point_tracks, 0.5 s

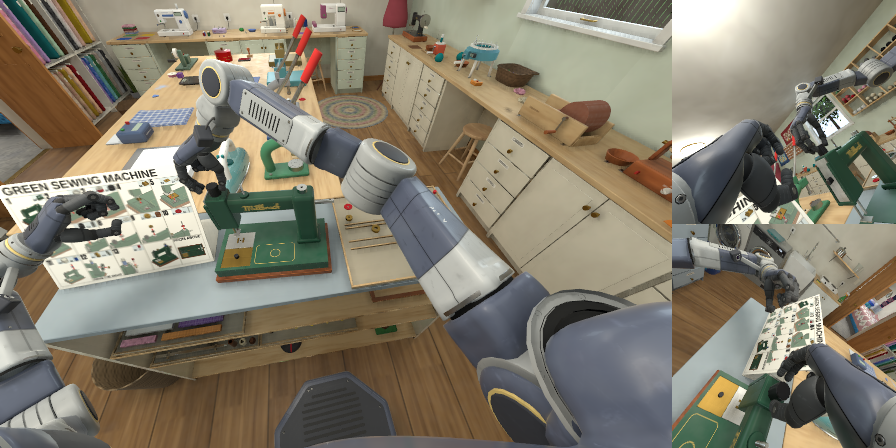R -298 -89 529, 0 65 76, -100 5 -4, 35, tips 15 21 124, 24 71 125, 7 72 125, -10 40 66, -21 39 60. L -451 -23 473, 68 -20 70, -29 81 51, 12, tips 17 -28 106, 17 -66 108, 6 -43 74, -10 -40 66, -21 -39 59. Base. Head -11 50. Camera 621, 0 -64 -77
0: (182.6, 137.9, 0.437)
1: (220.8, 185.0, 0.530)
2: (196.9, 185.9, 0.527)
3: (0.015, 0.021, 0.124)
4: (0.024, 0.071, 0.125)
5: (0.007, 0.072, 0.125)
6: (-0.010, 0.040, 0.066)
7: (-0.021, 0.039, 0.060)
10: (28.5, 223.9, 0.389)
11: (123.3, 218.5, 0.482)
12: (120.4, 206.0, 0.465)
13: (0.017, -0.028, 0.106)
14: (0.017, -0.066, 0.108)
15: (0.006, -0.043, 0.074)
16: (-0.010, -0.040, 0.066)
17: (-0.021, -0.039, 0.059)
base: (0.000, 0.000, 0.000)
head: (-0.200, 0.869)

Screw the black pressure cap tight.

0: (182.6, 137.9, 0.437)
1: (218.4, 185.1, 0.530)
2: (199.3, 185.8, 0.528)
3: (0.015, 0.024, 0.124)
4: (0.024, 0.063, 0.125)
5: (0.007, 0.062, 0.125)
7: (-0.021, 0.039, 0.059)
10: (28.6, 223.8, 0.389)
11: (123.4, 218.5, 0.482)
12: (120.4, 205.9, 0.466)
15: (0.006, -0.044, 0.073)
